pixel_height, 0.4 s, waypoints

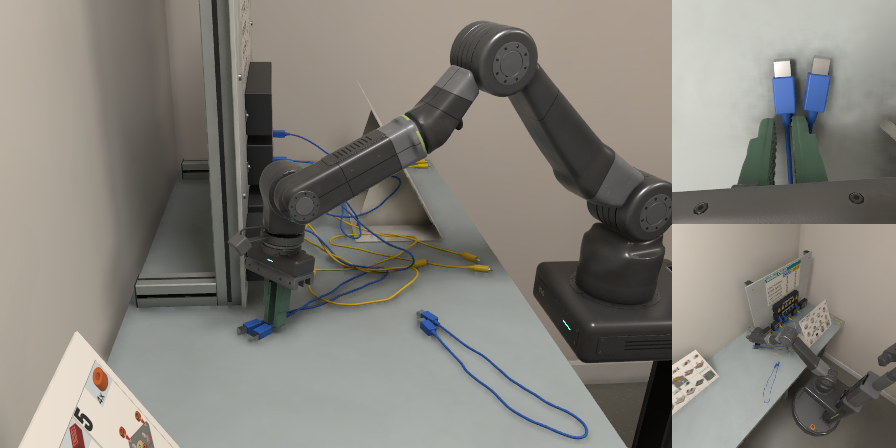R -90 589 952, -9 99 -11, -76 0 65, 12. Base. Camera 613, 1 40 92, 100 -2 0

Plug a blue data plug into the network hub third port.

R274319018 B500500500
